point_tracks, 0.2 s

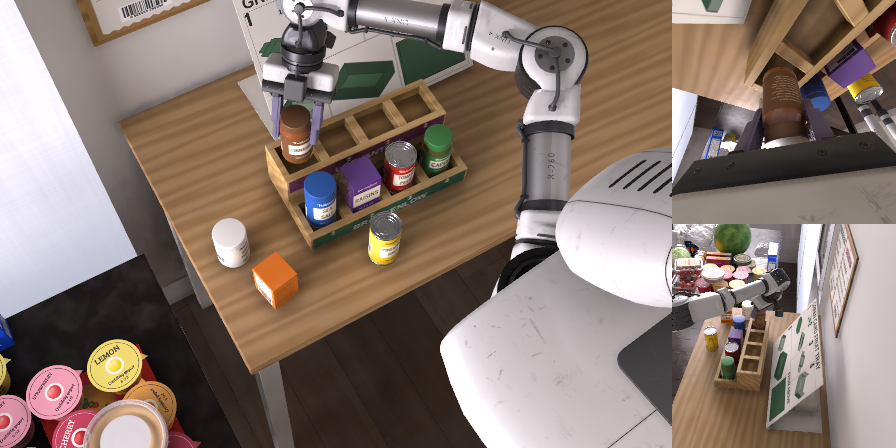R -65 -150 1312, -11 80 58, 97 20 -10, 51. Base. Camera 2067, 0 -48 -88
0: (300.9, 63.1, 1.242)
1: (273.8, 126.9, 1.315)
2: (316.1, 135.2, 1.308)
base: (0.000, 0.000, 0.000)

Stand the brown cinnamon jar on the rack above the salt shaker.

0: (300.3, 64.8, 1.245)
1: (275.3, 128.8, 1.319)
2: (313.5, 136.3, 1.312)
